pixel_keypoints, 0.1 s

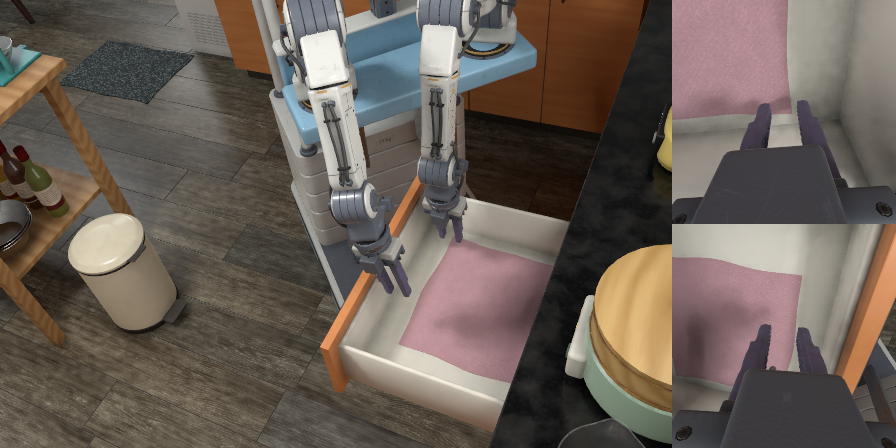R 116 122 1285, 35 65 68, -84 -11 54, 26. L 250 23 1478, 24 53 82, -87 -25 42, 26. Camera 1889, -16 -66 -74

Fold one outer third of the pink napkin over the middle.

R557575526578635530556626527 L607469500603510500623519500
